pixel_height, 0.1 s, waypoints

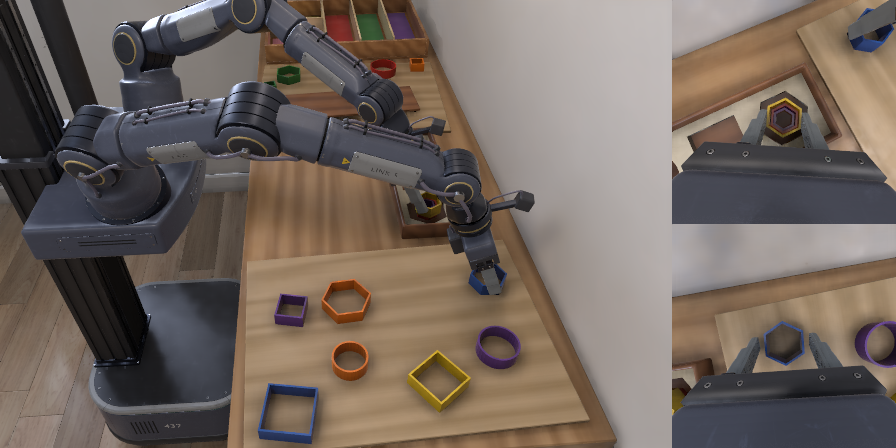R 262 709 655, 38 92 -1, -1 0 -100, 71. L 174 705 851, 45 87 -22, -44 0 -90, 47. Base. Camera 750, -1 67 74, 100 1 0

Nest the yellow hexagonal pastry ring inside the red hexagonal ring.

R487270038 L425199041500499500495 B500501500
